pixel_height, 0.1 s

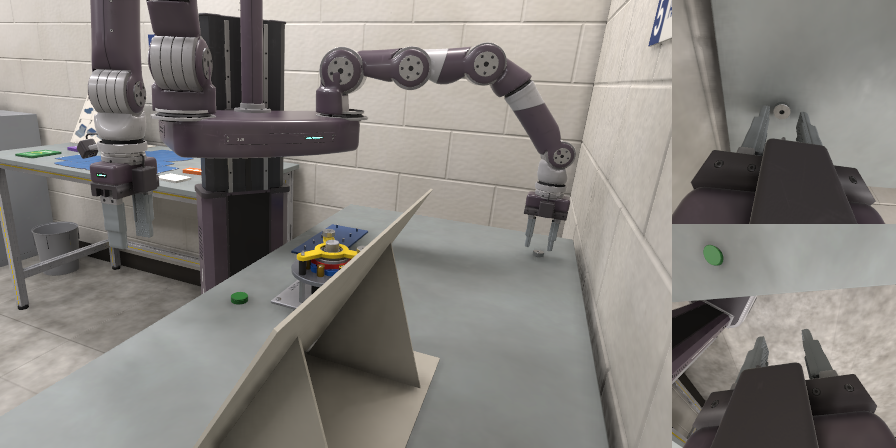R -323 261 703, 0 100 0, -30 0 -95, 50. L 525 374 1068, -1 100 0, -90 -1 44, 41. Base. Camera 409, 1 31 95, 100 -4 0

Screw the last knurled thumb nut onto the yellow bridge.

R131234147500500500500 L538242034 B500500500
